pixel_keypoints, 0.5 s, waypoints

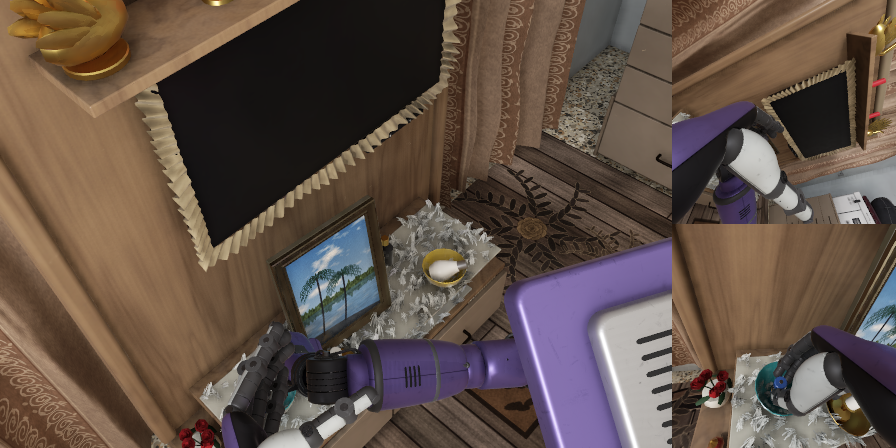R -167 393 1543, -30 68 67, -24 -73 64, 24, tips 26 54 217, 42 104 219, 11 105 219, -18 75 98, -39 73 89. L -30 219 999, 63 -71 32, 70 34 -63, 168, tips 26 19 216, 37 -182 218, 7 -183 219, -22 -184 213, -49 -181 180. Camera 1494, -7 -65 -76

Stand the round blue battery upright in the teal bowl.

R441706504431755507429739501t500509498i499496499m500496498r500501500l501499500 L429805500t500500500i500500500m500500500r500500500l500500500
